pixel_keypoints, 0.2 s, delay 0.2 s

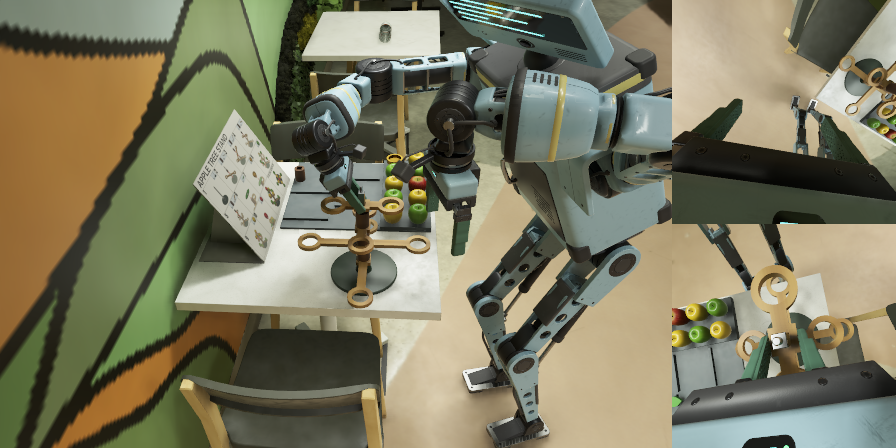R 59 -52 1339, 54 69 48, -9 62 -78, 37. L 181 2 912, 5 79 62, -20 -60 78, 110. Base. Camera 1749, -5 -79 -61

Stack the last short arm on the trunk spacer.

R496420506524465503522481509 L612409500 B500500500
